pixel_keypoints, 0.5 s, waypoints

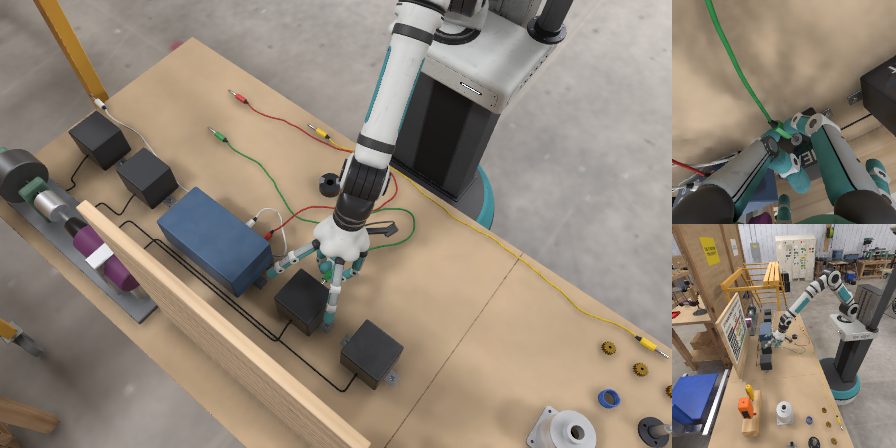R -15 97 1038, -25 69 68, -58 45 -68, 158, tips 0 28 100, 12 -4 145, 69 95 129, -69 95 130, -12 -5 146. Base. Camera 1008, 1 -48 -88

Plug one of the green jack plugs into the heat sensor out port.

R506513499514543497463610500t500500499i505497500m500500500r500499500l497498500 B500500500
